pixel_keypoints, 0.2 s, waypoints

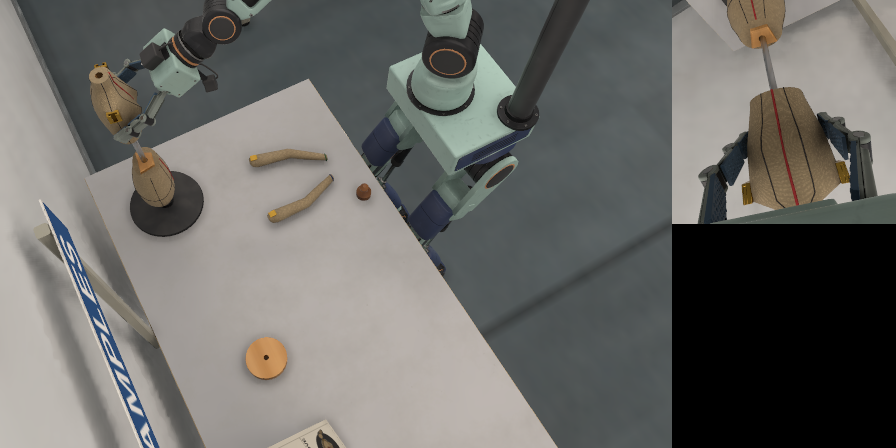R -411 -211 1148, -78 50 39, 35 85 -39, 101. Base. Camera 1344, 1 -42 -91

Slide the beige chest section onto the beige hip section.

R325277503278303499288365507 B500501500
